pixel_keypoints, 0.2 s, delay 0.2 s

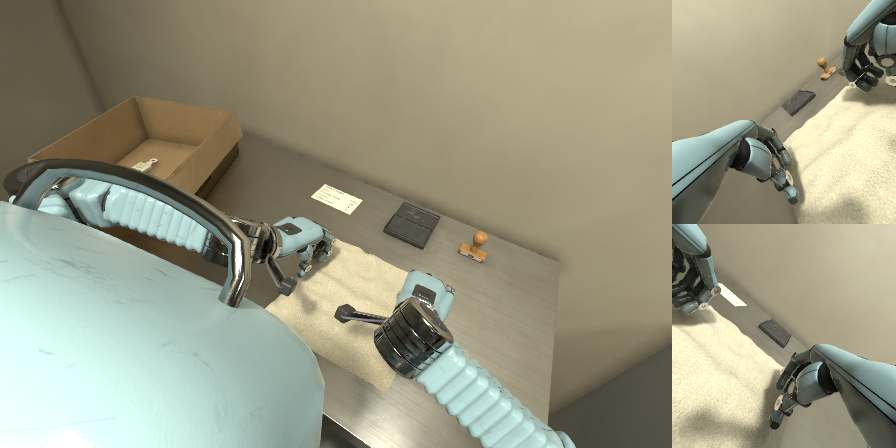R 134 165 606, -8 72 68, 47 -58 67, 37, tips 16 62 127, 25 116 127, 7 116 127, -12 117 123, -28 119 106. L -54 82 665, -8 73 68, -58 51 -63, 37, tips 16 -63 127, 25 -116 127, 7 -116 127, -12 -117 122, -28 -120 106. Camera 1462, 9 -73 -68

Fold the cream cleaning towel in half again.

R580573502559647503569617496t500500500i500501500m500500500r500500500l500500500 L476496511465572506482544514t500501500i500499500m500500500r500500500l500500500
